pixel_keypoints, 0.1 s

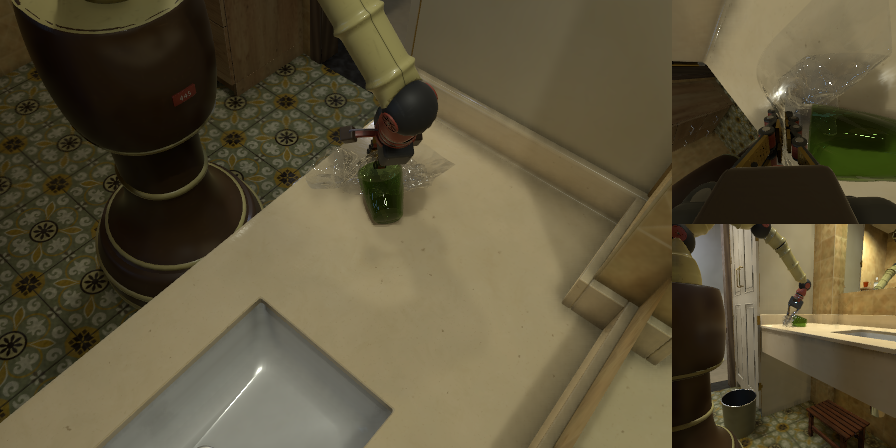R 84 -125 1099, -9 17 98, 12 98 -16, 2. Camera 1623, 3 -59 -81

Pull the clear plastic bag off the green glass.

R552381503539394502540406505
